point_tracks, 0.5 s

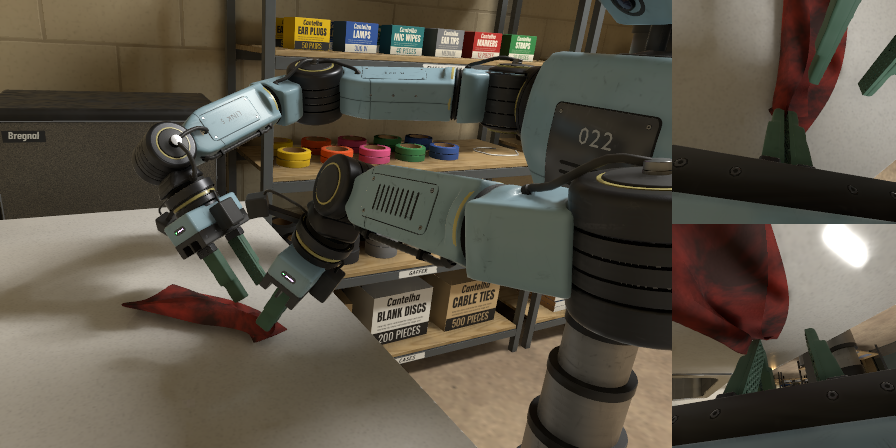R -121 82 702, 53 85 8, 35 -31 88, 46. L -85 118 644, -50 73 46, 36 -31 88, 2. Camera 370, 6 -94 -34
0: (199.1, 208.5, 0.692)
1: (234.3, 292.6, 0.672)
2: (258.6, 272.8, 0.731)
10: (314.1, 249.1, 0.589)
11: (272.4, 312.2, 0.654)
12: (264.0, 320.5, 0.635)

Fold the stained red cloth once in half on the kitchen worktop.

0: (206.7, 219.3, 0.690)
1: (242.2, 303.9, 0.670)
2: (265.9, 283.1, 0.729)
10: (314.1, 249.5, 0.589)
11: (272.8, 312.0, 0.655)
12: (263.4, 321.3, 0.633)
